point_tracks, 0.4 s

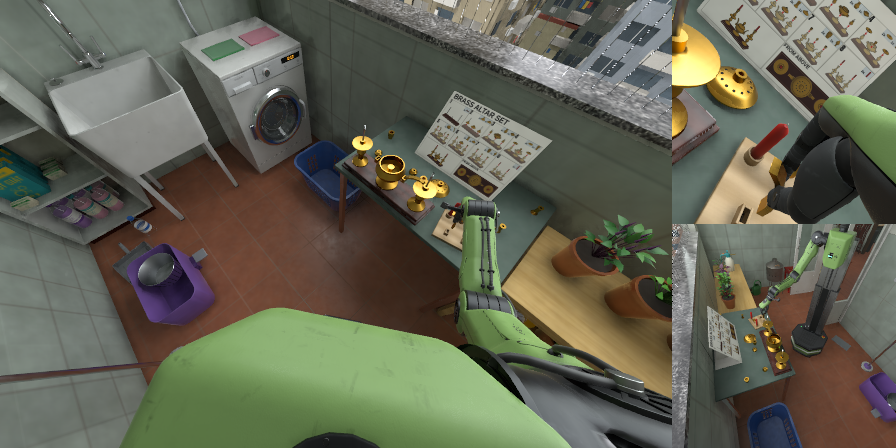R 443 -22 823, 4 48 88, 57 -73 37, 1, tips 15 36 124, 16 60 125, 7 45 63, -11 43 55. Base. Camera 886, 0 -48 -88
0: (471.6, 198.2, 0.718)
1: (454.5, 219.1, 0.819)
2: (456.6, 214.9, 0.827)
3: (0.015, 0.036, 0.124)
4: (0.016, 0.060, 0.125)
5: (0.007, 0.045, 0.063)
6: (-0.011, 0.043, 0.055)
base: (0.000, 0.000, 0.000)

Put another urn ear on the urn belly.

0: (497.0, 193.6, 0.647)
1: (473.9, 216.8, 0.748)
2: (477.0, 213.2, 0.755)
3: (0.020, 0.075, 0.102)
4: (0.025, 0.020, 0.100)
